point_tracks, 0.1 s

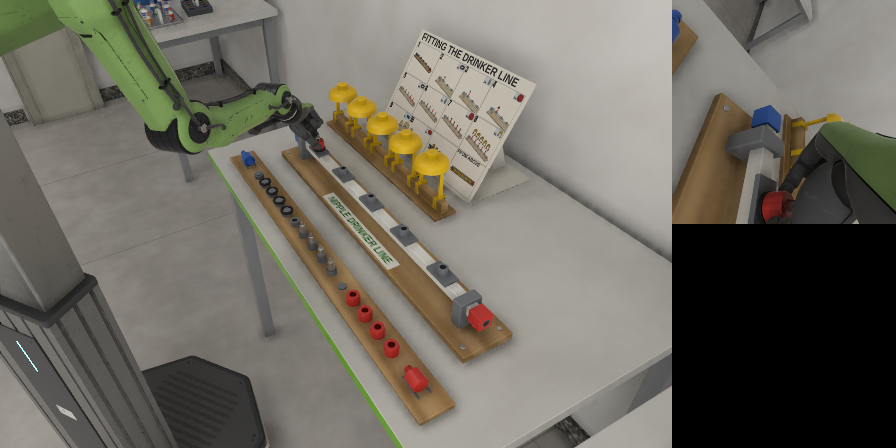R -47 -206 1346, 56 63 54, -4 -63 78, 9, tips 15 30 123, 15 66 125, 7 44 69, -10 40 62. Base. Camera 786, -7 -77 -63
0: (287.6, 105.2, 1.281)
1: (316.6, 144.1, 1.334)
2: (316.4, 138.1, 1.357)
3: (0.015, 0.030, 0.123)
4: (0.015, 0.066, 0.125)
5: (0.007, 0.044, 0.069)
6: (-0.010, 0.040, 0.062)
base: (0.000, 0.000, 0.000)

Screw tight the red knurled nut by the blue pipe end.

0: (290.8, 102.1, 1.281)
1: (316.3, 142.6, 1.338)
2: (316.8, 138.5, 1.353)
3: (0.020, 0.066, 0.106)
4: (0.022, 0.029, 0.107)
5: (0.007, 0.044, 0.067)
6: (-0.010, 0.041, 0.059)
